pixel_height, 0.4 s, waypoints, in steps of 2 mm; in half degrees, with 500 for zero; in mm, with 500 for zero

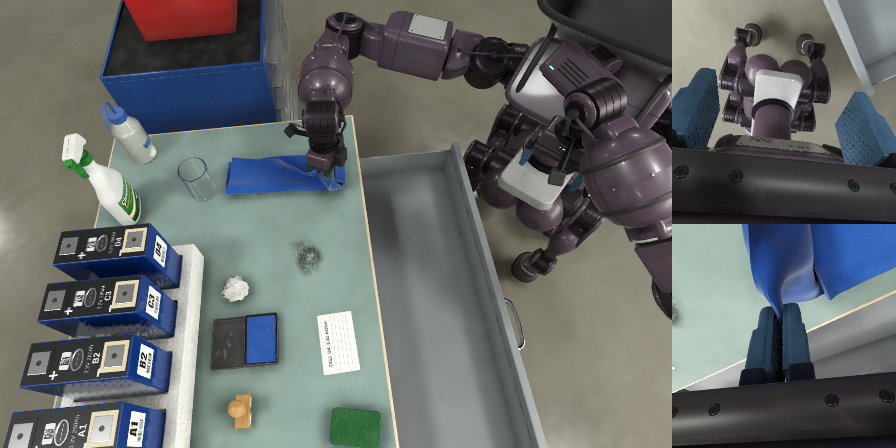R -59 828 600, 1 99 -11, 41 9 91, 4. L 395 693 501, 0 100 0, -76 0 65, 94. Camera 1763, -4 87 49, 100 5 0

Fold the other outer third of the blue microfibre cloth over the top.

R333156468482473506497 L550168535
